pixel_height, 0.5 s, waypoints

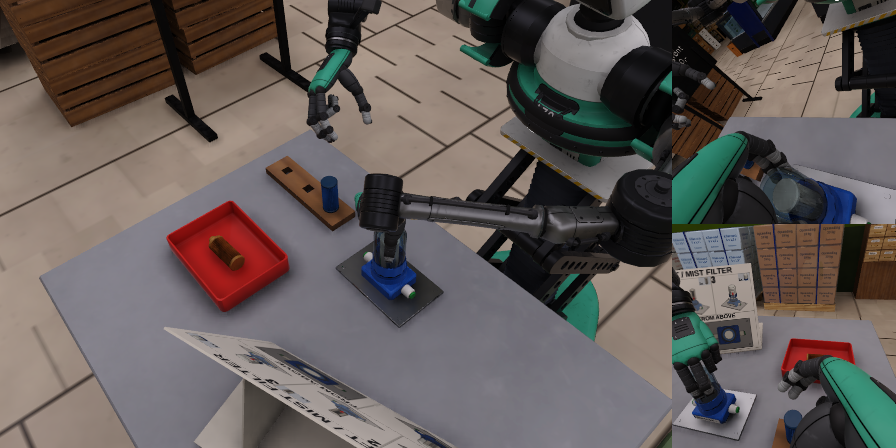R -6 616 796, 37 77 -53, -82 0 -57, 65, tips 15 7 124, 24 86 125, 6 87 125, -9 40 66, -21 39 60. L 57 696 590, -1 100 0, -8 0 -100, 47, tips 16 -14 124, 23 -77 125, 6 -76 125, -10 -43 56, -22 -42 51. Base. Camera 809, -3 74 67, 100 5 0

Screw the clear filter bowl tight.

R348125194500500500501t500499500i500500500m500500500r500500499l500500500 L389239113499501499496t500501500i500500500m500500500r500500500l500500500 B500500500
